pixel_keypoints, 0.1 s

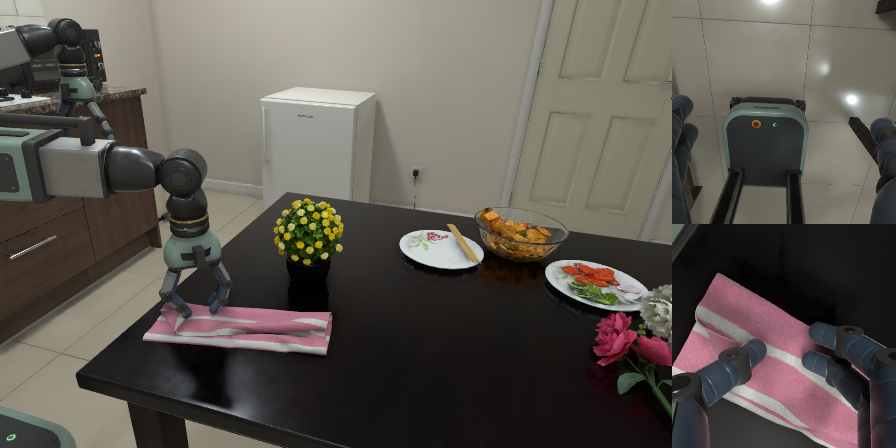R -238 144 753, -4 91 42, 84 -20 51, 28, tips 0 -22 145, 12 26 146, -12 21 146. L -648 -230 1121, -4 91 41, 96 15 -24, 126, tips 0 75 145, 12 -74 147, -12 -74 147. Camera 469, 4 -91 -41

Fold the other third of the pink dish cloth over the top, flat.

R354531497344630493378615502t500492500i500502500m500508500 L242295500
